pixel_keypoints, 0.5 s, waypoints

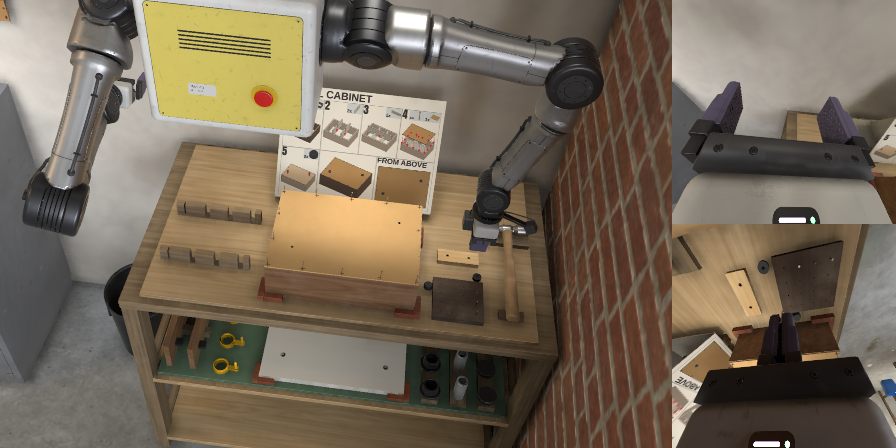R 331 48 1684, -5 69 73, -11 72 -69, 2. L -504 -343 1698, 5 -56 83, 99 16 4, 94. Base. Camera 1416, 5 -69 -73

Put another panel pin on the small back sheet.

R600432522591484519591490522 L270313500 B500500500
